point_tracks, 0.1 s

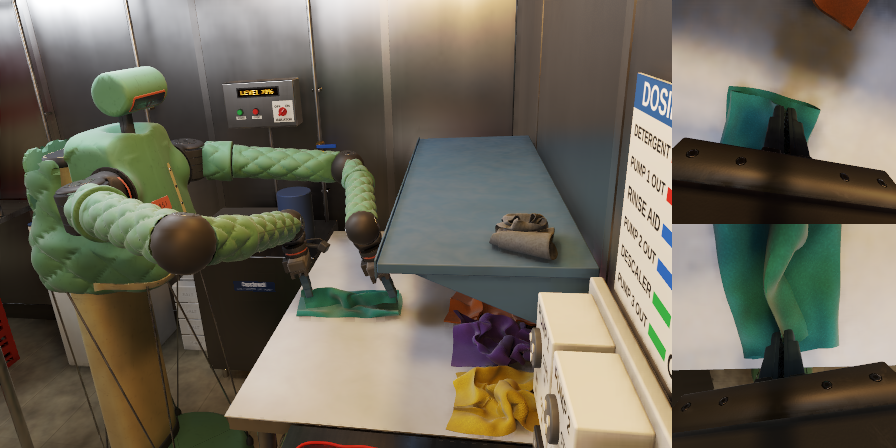R -76 193 1551, 25 91 33, -4 35 -94, 3. L 152 183 1479, 41 83 38, -11 45 -88, 3. Base. Camera 1646, -8 -94 -34
0: (296.4, 253.3, 1.512)
1: (308.4, 289.3, 1.562)
2: (307.7, 293.0, 1.541)
10: (374.4, 254.9, 1.434)
11: (391.2, 293.3, 1.469)
12: (391.4, 288.5, 1.490)
base: (0.000, 0.000, 0.000)

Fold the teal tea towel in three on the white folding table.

0: (295.5, 241.6, 1.514)
1: (308.1, 278.2, 1.562)
2: (306.3, 282.1, 1.538)
10: (373.9, 243.4, 1.452)
11: (390.9, 283.4, 1.475)
12: (391.7, 278.8, 1.498)
